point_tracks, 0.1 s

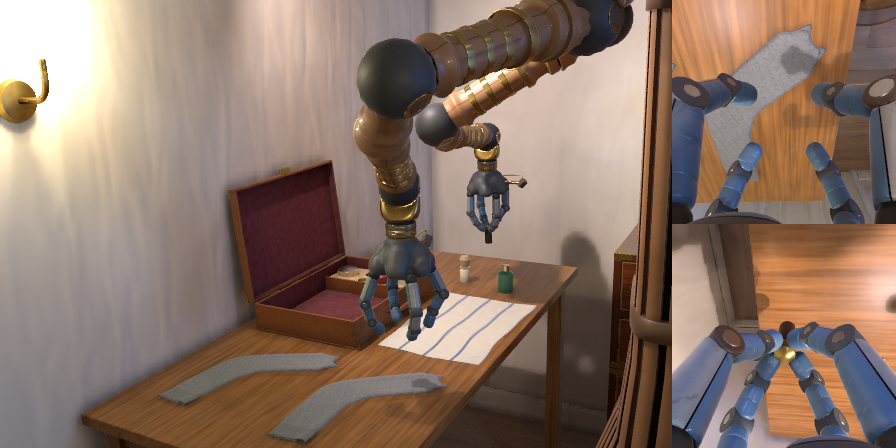R 477 3 2256, 9 94 33, -97 16 -18, 17, tips 0 -16 179, 18 0 179, 0 20 179, -19 0 179. L 137 199 1451, 5 97 24, 98 -10 19, 80, tips 0 50 179, 49 0 179, 0 -49 179, -49 0 179. Base. Camera 1484, -5 -97 -25
0: (486.9, 187.0, 2.216)
1: (493.4, 222.9, 2.259)
2: (482.5, 224.8, 2.252)
3: (0.000, -0.016, 0.179)
4: (0.018, 0.000, 0.179)
5: (0.000, 0.020, 0.179)
6: (-0.019, 0.000, 0.179)
10: (401.2, 264.8, 1.422)
11: (426.7, 318.8, 1.460)
12: (379.1, 325.0, 1.442)
13: (0.000, 0.050, 0.179)
14: (0.049, 0.000, 0.179)
15: (0.000, -0.049, 0.179)
16: (-0.049, 0.000, 0.179)
base: (0.000, 0.000, 0.000)

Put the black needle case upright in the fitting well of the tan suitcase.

0: (480.0, 176.5, 2.194)
1: (484.7, 213.3, 2.234)
2: (478.1, 214.5, 2.230)
3: (0.000, -0.007, 0.174)
4: (0.006, 0.000, 0.172)
5: (0.001, 0.005, 0.171)
6: (-0.006, 0.000, 0.172)
10: (401.2, 264.7, 1.422)
11: (426.6, 318.7, 1.460)
12: (379.1, 324.9, 1.442)
14: (0.050, 0.000, 0.179)
